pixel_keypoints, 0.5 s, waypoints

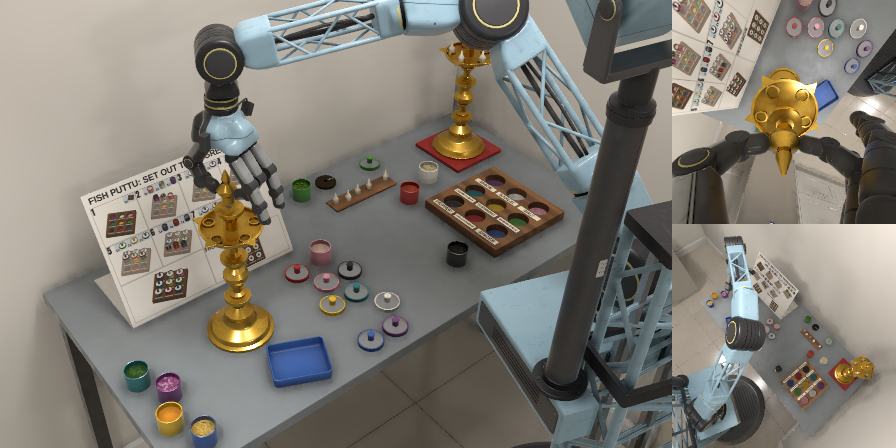R -204 -57 1540, -3 82 57, 89 27 -35, 32, tips 0 -29 157, 30 94 176, 0 26 159, -30 99 175. Base. Camera 1284, 0 -78 -63

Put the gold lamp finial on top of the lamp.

R387375504383455502399463505t500506498i500500500m500489495r500500500 B500500500
